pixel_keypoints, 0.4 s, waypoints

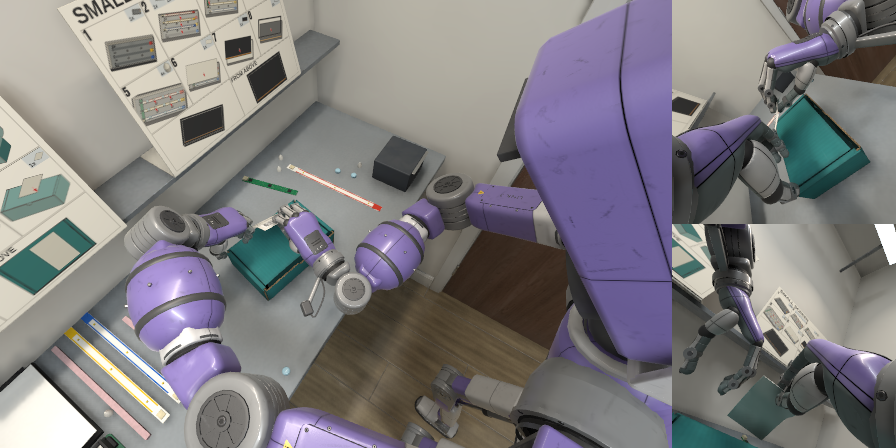R -120 -5 736, -57 -30 77, -26 -82 -51, 0, tips 13 40 124, 21 52 124, 4 51 125, -13 49 121. L -218 46 734, -15 43 89, -67 62 -41, 39, tips 15 -20 125, 21 -74 125, 4 -74 126, -12 -75 121. Base. Camera 1620, 0 -56 -83

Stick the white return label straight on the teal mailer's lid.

R475525509446505505442494504t502504499i500498499m500497499r500500500 L384485511382534511402511507t500500500i500500500m500500500r500500500 B500500500
